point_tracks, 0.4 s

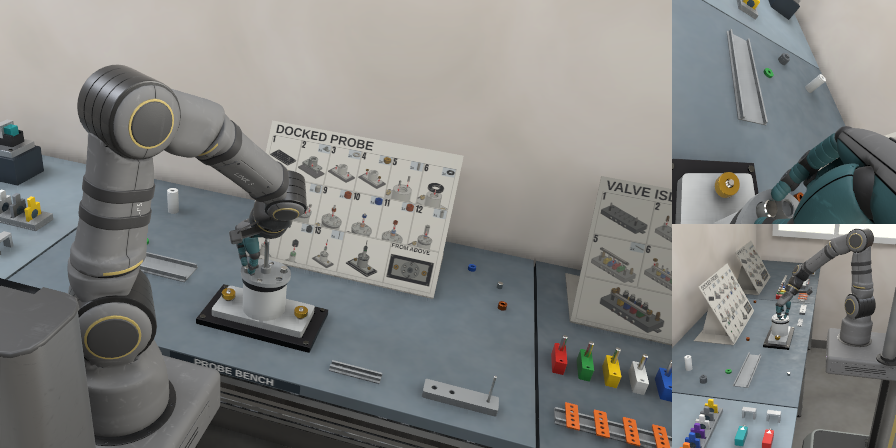R -158 73 1120, -9 87 48, -49 -46 74, 8, tips 13 25 104, 13 54 105, 6 38 53. Base. Camera 1592, 9 -87 -48
0: (248.8, 204.5, 1.063)
1: (250.1, 268.0, 1.109)
2: (244.1, 259.9, 1.131)
3: (0.013, 0.025, 0.104)
4: (0.013, 0.054, 0.105)
5: (0.006, 0.038, 0.053)
base: (0.000, 0.000, 0.000)

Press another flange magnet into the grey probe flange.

0: (251.8, 202.0, 1.047)
1: (253.2, 266.6, 1.093)
2: (246.8, 258.2, 1.115)
4: (0.012, 0.055, 0.106)
5: (0.006, 0.037, 0.060)
